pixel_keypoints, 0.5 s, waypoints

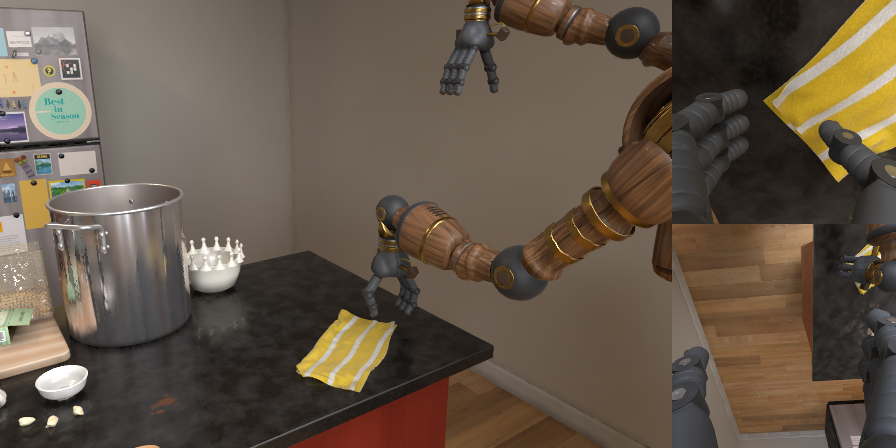R 324 -324 1289, 0 96 28, -83 16 -54, 126, tips 0 -75 145, 23 74 147, 0 74 147, -23 74 147. L 125 197 1285, -1 96 27, -91 10 -40, 59, tips 0 39 145, 23 -38 146, 0 -37 147, -23 -38 146. Camera 1514, 0 -96 -28

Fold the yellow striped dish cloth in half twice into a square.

R638215499 L554563500539639501565631499t500499500i500502500m500501500r500503500
